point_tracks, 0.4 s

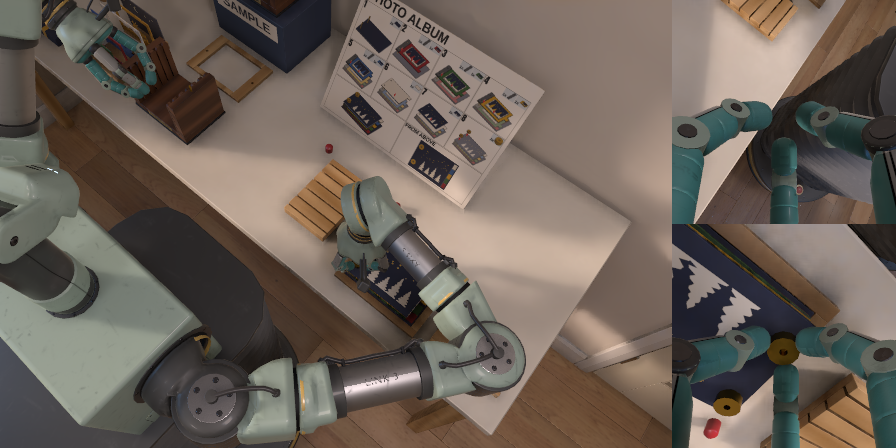R 44 73 1006, -3 43 90, -86 -47 20, 20, tips 0 -19 145, 15 9 145, -15 10 145. L -343 -245 902, 65 60 47, 27 40 -88, 19, tips 0 18 147, 15 -9 147, -15 -9 147. Base. Camera 1802, 2 -42 -91
0: (361.9, 234.9, 0.898)
1: (366.3, 264.8, 1.002)
2: (348.5, 255.0, 1.010)
3: (0.000, -0.019, 0.145)
4: (0.015, 0.009, 0.145)
5: (-0.015, 0.010, 0.145)
10: (81.1, 31.3, 0.845)
11: (140.3, 85.9, 0.885)
12: (141.6, 82.3, 0.919)
13: (0.000, 0.018, 0.147)
14: (0.015, -0.009, 0.147)
15: (-0.015, -0.009, 0.147)
base: (0.000, 0.000, 0.000)

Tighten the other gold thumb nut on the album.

0: (362.3, 231.3, 0.885)
1: (369.8, 263.6, 0.988)
2: (345.8, 250.4, 0.999)
3: (0.000, -0.025, 0.146)
4: (0.021, 0.012, 0.146)
5: (-0.021, 0.012, 0.146)
10: (81.0, 31.3, 0.845)
11: (140.2, 85.9, 0.885)
12: (141.5, 82.3, 0.919)
14: (0.016, -0.009, 0.147)
15: (-0.016, -0.009, 0.147)
